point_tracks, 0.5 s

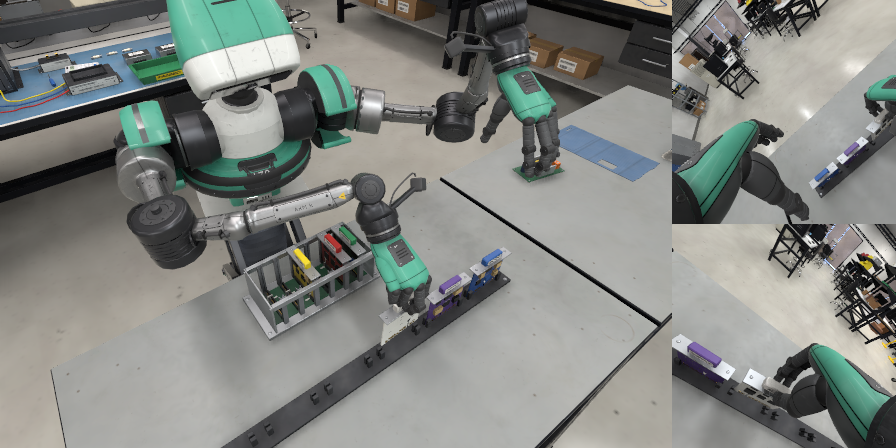R 126 136 750, 2 73 68, 57 55 -61, 9, tips 14 34 125, 25 57 126, 6 58 125, -10 43 56, -22 42 51. L 302 -125 728, 2 73 68, -43 -60 67, 96, tips 15 12 123, 21 -106 124, 4 -106 125, -13 -107 122, -28 -104 102. Camera 773, -2 -74 -68
0: (411.9, 252.7, 0.669)
1: (399.6, 292.8, 0.759)
2: (410.5, 303.4, 0.741)
3: (0.014, 0.034, 0.125)
4: (0.025, 0.057, 0.126)
5: (0.006, 0.058, 0.125)
6: (-0.010, 0.043, 0.056)
7: (-0.022, 0.042, 0.051)
10: (527.0, 86.0, 0.646)
11: (484.8, 136.2, 0.766)
12: (531.9, 168.7, 0.689)
13: (0.015, 0.012, 0.123)
14: (0.021, -0.106, 0.124)
15: (0.004, -0.106, 0.125)
16: (-0.013, -0.107, 0.122)
17: (-0.028, -0.104, 0.102)

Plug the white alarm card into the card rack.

0: (408.4, 231.0, 0.654)
1: (397.5, 276.4, 0.741)
2: (405.8, 283.1, 0.729)
3: (0.016, 0.049, 0.120)
4: (0.023, 0.048, 0.122)
5: (0.006, 0.052, 0.123)
7: (-0.021, 0.042, 0.051)
10: (527.0, 86.0, 0.646)
11: (484.7, 136.2, 0.766)
12: (531.8, 168.7, 0.689)
